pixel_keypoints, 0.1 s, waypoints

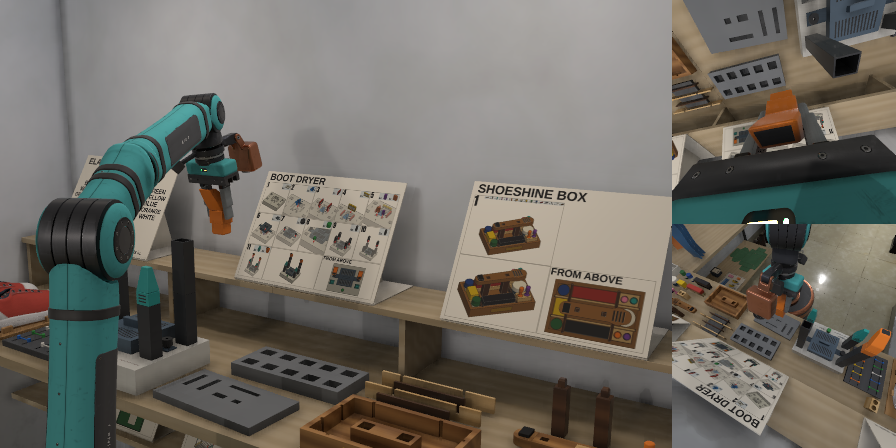R -258 -26 1661, 12 93 35, -83 -10 55, 39. Camera 1461, 0 -98 -19

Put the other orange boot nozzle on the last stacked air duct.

R338405524356482526341478522
